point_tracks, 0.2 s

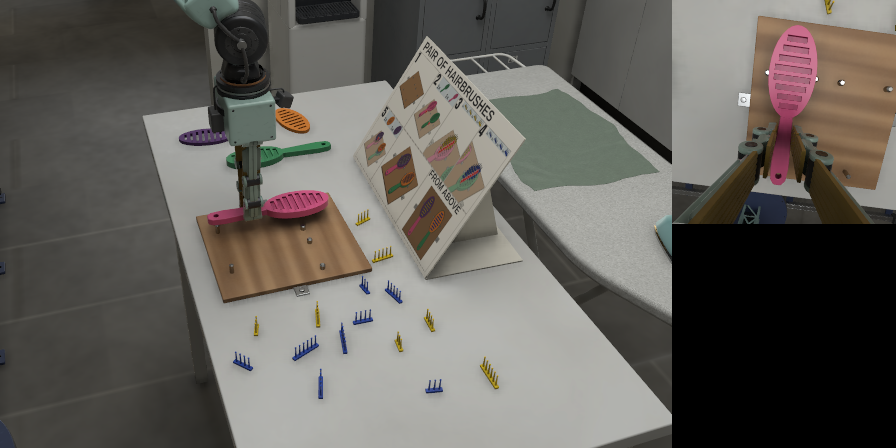R -159 -38 1438, -2 79 61, 32 58 -75, 23. Base. Camera 1779, 1 -80 -60
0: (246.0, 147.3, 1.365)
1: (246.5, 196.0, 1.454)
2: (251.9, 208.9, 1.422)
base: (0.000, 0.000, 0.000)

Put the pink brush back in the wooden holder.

0: (246.1, 147.9, 1.367)
1: (248.3, 200.3, 1.447)
2: (250.8, 206.3, 1.432)
